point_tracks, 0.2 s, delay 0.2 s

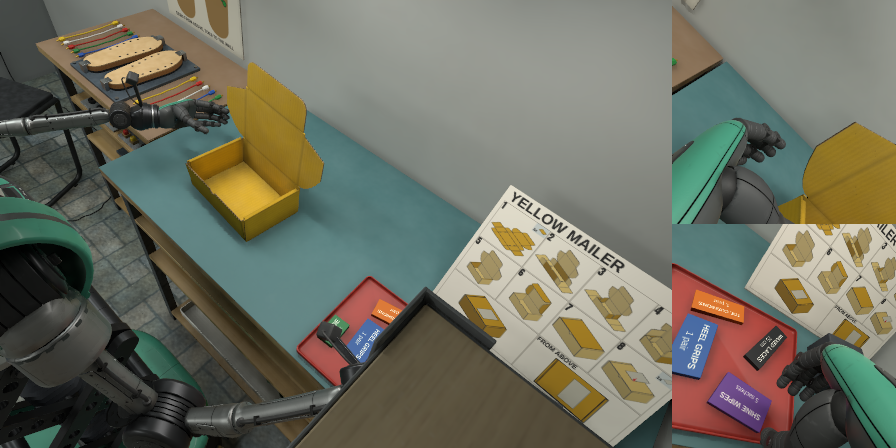R 94 283 726, -9 65 76, 82 -38 42, 44, tips 15 18 125, 21 76 125, 4 77 125, -12 77 121, -28 79 109. L -312 -265 1119, 92 38 -7, -31 60 -74, 88, tips 15 5 124, 21 -99 125, 4 -98 126, -13 -99 122, -28 -99 105. Base. Camera 826, 10 -64 -76
0: (406.4, 363.5, 0.635)
1: (376.3, 403.1, 0.713)
2: (405.6, 382.2, 0.740)
3: (0.015, 0.018, 0.125)
4: (0.021, 0.076, 0.125)
5: (0.004, 0.077, 0.125)
6: (-0.012, 0.077, 0.121)
7: (-0.028, 0.079, 0.109)
10: (171.8, 102.9, 1.128)
11: (202.3, 129.2, 1.079)
12: (224.0, 111.3, 1.159)
13: (0.015, 0.005, 0.124)
14: (0.021, -0.099, 0.125)
15: (0.004, -0.098, 0.126)
16: (-0.013, -0.099, 0.122)
17: (-0.028, -0.099, 0.105)
base: (0.000, 0.000, 0.000)

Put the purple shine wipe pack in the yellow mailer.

0: (403.9, 361.0, 0.653)
1: (373.0, 401.9, 0.728)
2: (405.8, 378.6, 0.759)
3: (0.015, 0.011, 0.125)
4: (0.021, 0.082, 0.125)
5: (0.004, 0.083, 0.125)
6: (-0.012, 0.083, 0.121)
7: (-0.027, 0.083, 0.109)
10: (171.7, 102.7, 1.128)
11: (202.2, 129.0, 1.079)
12: (223.9, 111.1, 1.159)
13: (0.015, 0.004, 0.125)
